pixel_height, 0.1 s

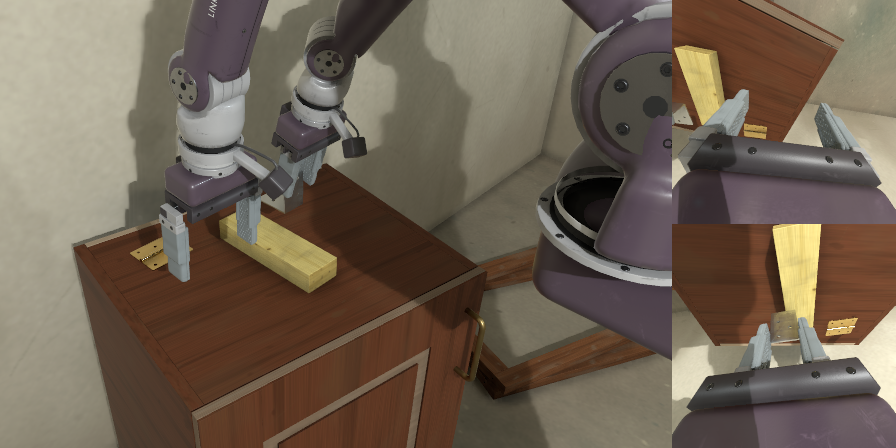R -42 498 854, -21 96 18, -64 1 -77, 39. L -130 476 647, -5 100 5, -67 0 -74, 94. Camera 628, 2 56 83, 100 -3 0

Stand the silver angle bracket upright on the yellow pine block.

R290195121499505501491 L213248151
